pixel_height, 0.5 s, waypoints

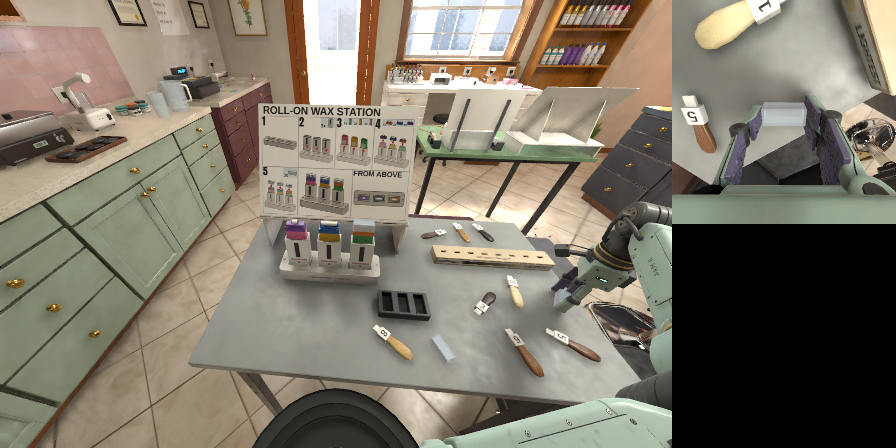R 583 512 314, 0 100 0, 65 0 76, 51. Base. Camera 537, 0 65 76, 100 0 0

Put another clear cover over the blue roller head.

R576286069500500500491 B500500500
